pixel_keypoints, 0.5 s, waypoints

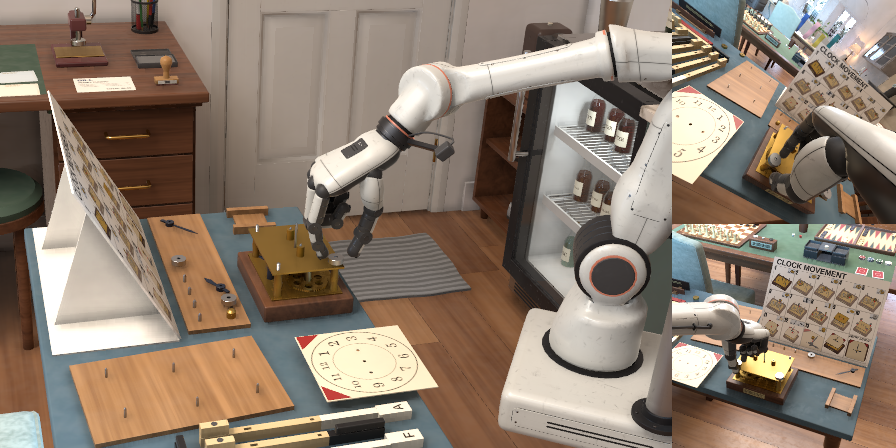R 5 37 1726, -10 89 44, -95 5 -30, 15, tips 22 41 177, 22 94 178, 9 62 105, -14 57 94, -30 55 84. Base. Camera 913, 7 -89 -45

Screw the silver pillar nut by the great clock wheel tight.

R510440494508542493491542494t499500500i500499500m500500500r500500499l500500500 B500500500
